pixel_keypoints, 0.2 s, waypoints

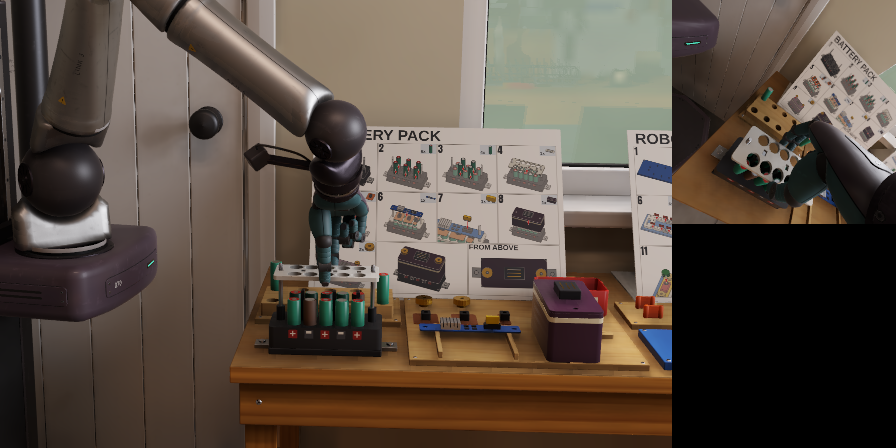R -13 62 1408, -1 98 22, 4 -22 97, 53, tips 16 13 124, 24 82 125, 7 82 125, -10 41 58, -21 41 52. Base. Camera 475, 1 -98 -22

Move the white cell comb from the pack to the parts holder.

R490409496488546501491530491t502527495i499487498m500487497r499501498l500500500 B500500500
